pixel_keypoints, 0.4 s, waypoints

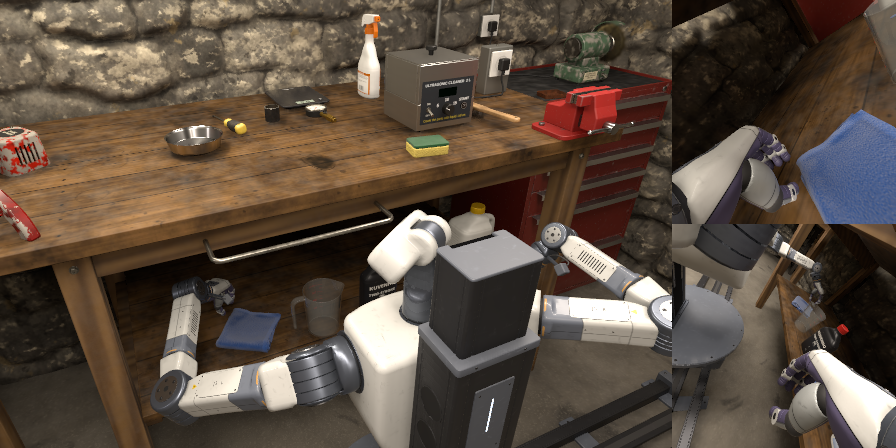R 467 209 1338, 3 86 51, -100 -2 9, 30, tips 15 24 125, 21 70 126, 4 69 125, -13 70 121, -28 72 109. L -344 256 1535, 6 72 69, -27 68 -68, 31, tips 15 -24 125, 21 -70 125, 4 -71 125, -13 -71 122, -28 -73 109. Base. Camera 1477, -2 -87 -50

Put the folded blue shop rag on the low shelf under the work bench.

R676559500676613500661612500t500500500i500501500r500500500l500500500 L377631426381676434387649438t500501500i500501500m500501500r500500500l500500500 B500500500
